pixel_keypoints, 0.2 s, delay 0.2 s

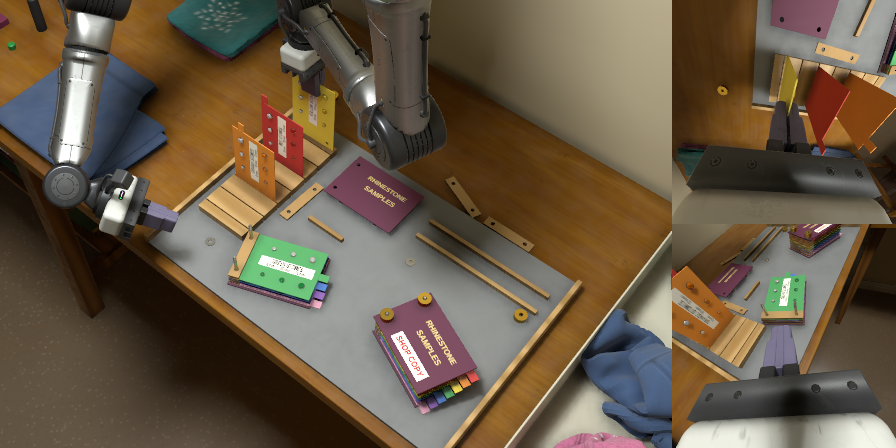R -280 -5 1524, 92 33 23, -15 80 -58, 0. L -42 -249 1636, 6 67 74, -63 61 -49, 1. Base. Camera 2185, 0 -58 -81

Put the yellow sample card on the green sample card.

R264458500335487500332501500 L509256458503343459509337458 B500500500
